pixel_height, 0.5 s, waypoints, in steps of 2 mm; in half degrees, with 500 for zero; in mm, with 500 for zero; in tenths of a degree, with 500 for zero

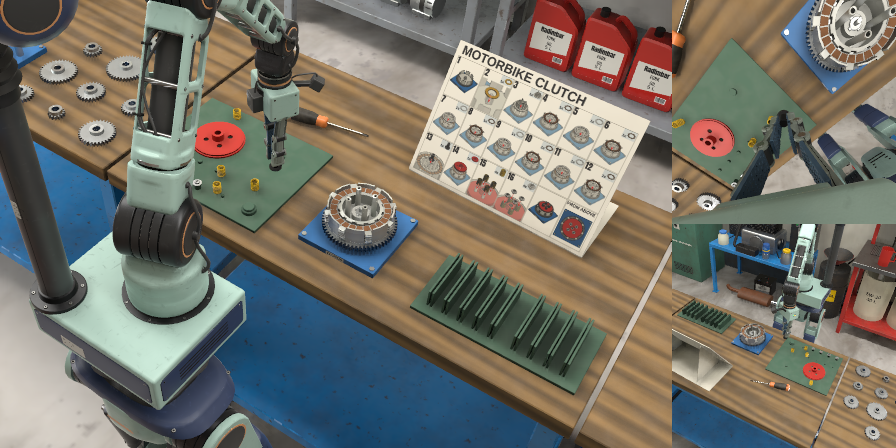R -72 1099 1244, 0 100 0, 45 0 -89, 13. Base. Camera 2113, 3 72 69, 100 -5 0

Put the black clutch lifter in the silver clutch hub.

R361174519500444500487
